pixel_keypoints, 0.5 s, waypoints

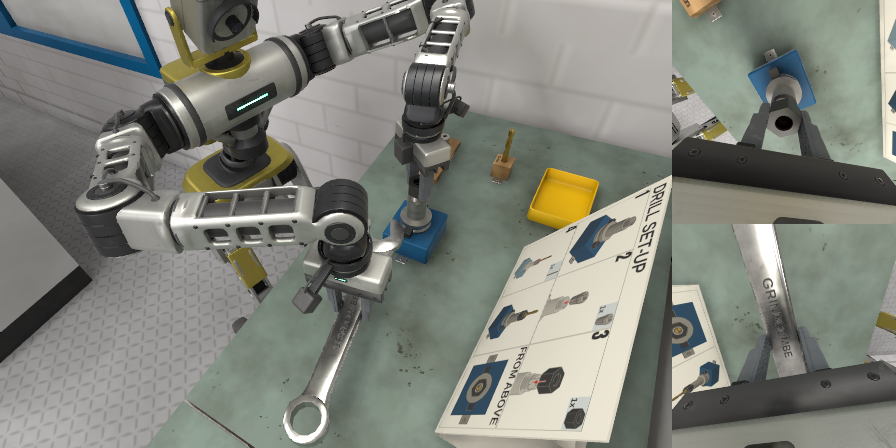R 24 126 644, 9 67 74, -92 -22 31, 37. L 156 -73 800, 9 67 74, 35 67 -65, 36. Base. Camera 713, -9 -67 -74

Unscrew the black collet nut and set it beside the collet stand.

R509548497530627500501615495 L597329512597421515587400507 B500500500
